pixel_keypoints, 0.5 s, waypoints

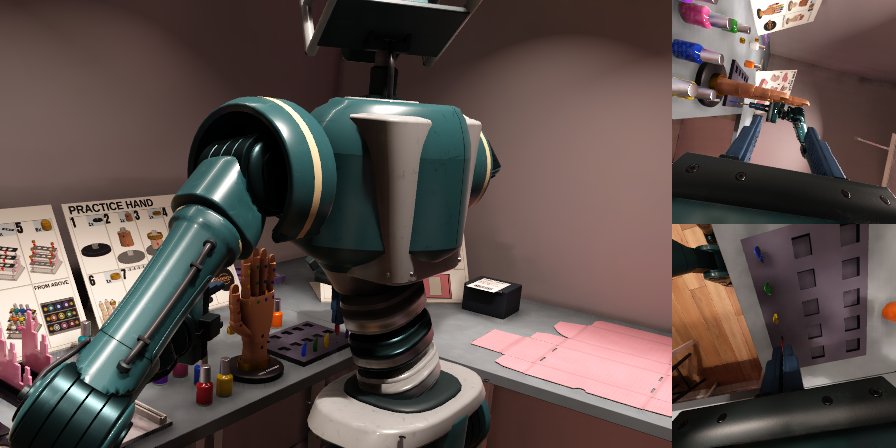R 5 202 1439, -8 98 18, -81 -17 57, 2. L -197 133 1089, 26 -16 95, 7 -98 -18, 56. Base. Camera 527, 7 -98 -18

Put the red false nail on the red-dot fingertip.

R499468460497554462490552460 L344654500
